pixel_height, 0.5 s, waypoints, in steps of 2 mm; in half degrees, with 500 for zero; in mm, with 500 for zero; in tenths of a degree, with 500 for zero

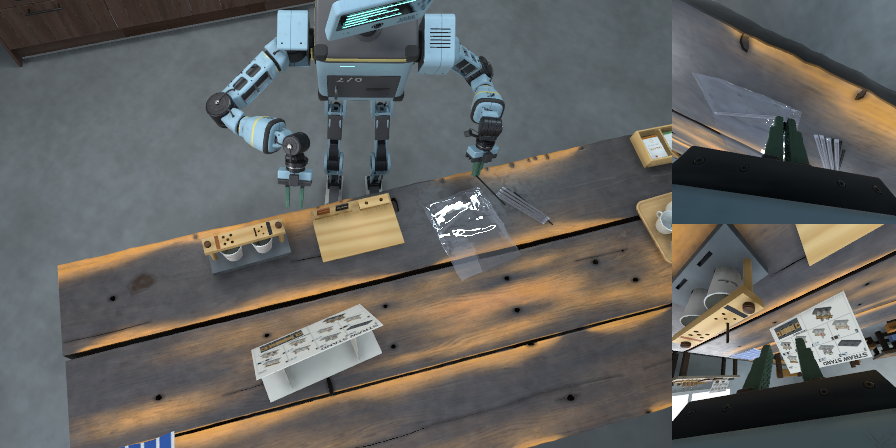R -139 1704 819, -6 71 -70, 100 1 -8, 32. L 544 1897 1046, -8 90 -42, 91 23 33, 5. Base. Camera 2741, 0 92 40, 100 0 0

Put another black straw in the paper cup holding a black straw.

R348180550501451500500 L449179444443539503495 B500500500
